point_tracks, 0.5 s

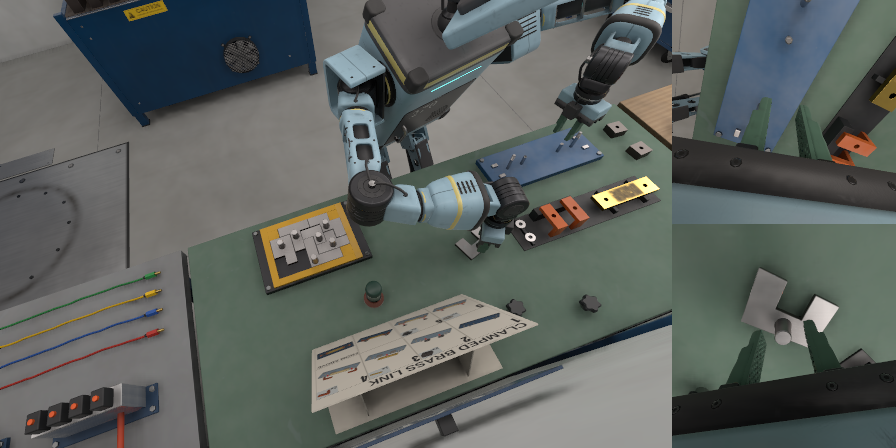R 404 46 921, 11 50 86, 27 -85 46, 43. L 648 -262 949, 10 50 86, 50 72 -48, 28. Base. Camera 1754, -10 -50 -86
0: (494.6, 217.2, 0.818)
1: (480.8, 249.7, 0.906)
2: (482.5, 229.9, 0.935)
10: (585.8, 96.0, 0.846)
11: (570.1, 136.0, 0.937)
12: (555.9, 126.1, 0.961)
base: (0.000, 0.000, 0.000)

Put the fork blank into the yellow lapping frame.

0: (491.8, 221.0, 0.833)
1: (479.1, 245.8, 0.931)
2: (479.7, 239.6, 0.940)
